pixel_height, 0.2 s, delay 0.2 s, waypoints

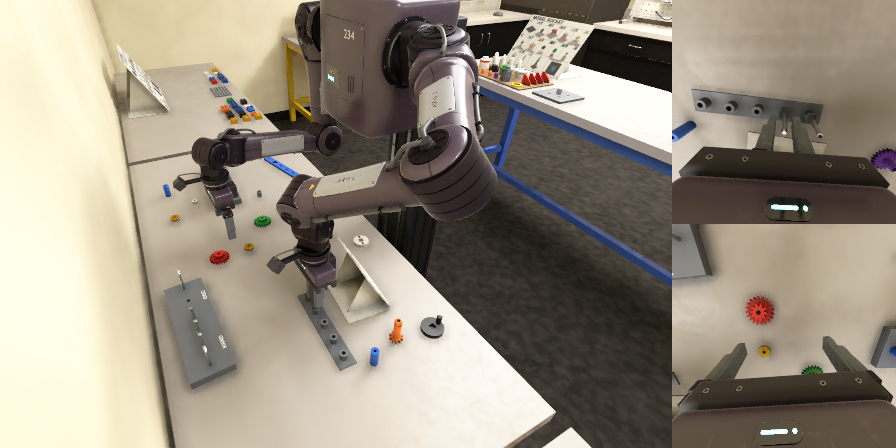R -301 617 827, 0 100 0, -50 0 87, 110. L -44 643 581, 0 100 0, -49 0 87, 22. Base. Camera 699, 0 60 80, 100 0 0

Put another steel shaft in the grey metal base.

R224222081500500500500 L315298051500500500478 B499500500
